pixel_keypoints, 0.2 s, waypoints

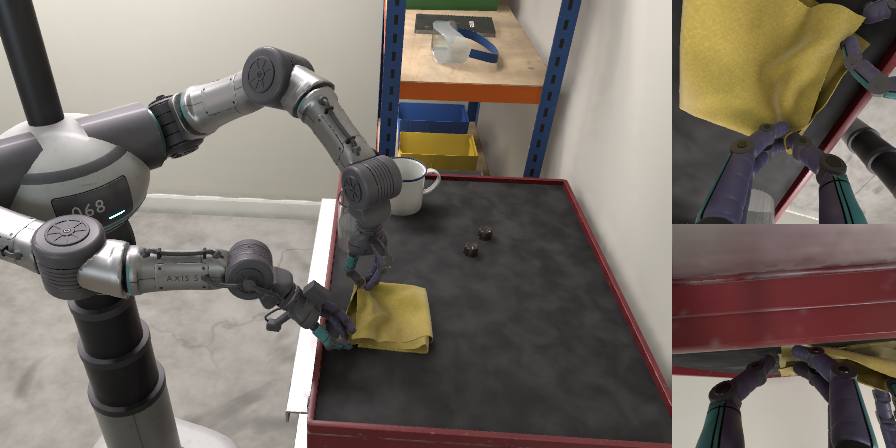R 14 157 819, 73 58 37, 5 -58 82, 12, tips 0 -12 96, 8 11 96, -8 12 97. L 44 86 877, -2 82 57, -96 14 -24, 0, tips 0 6 97, 8 -2 98, -8 -2 97. Camera 1573, 1 -82 -57

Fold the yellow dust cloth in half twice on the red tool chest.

R445599501508680502509658498t500500500i500500499 L530481511520581511532577510t500489495i500507497m500507497
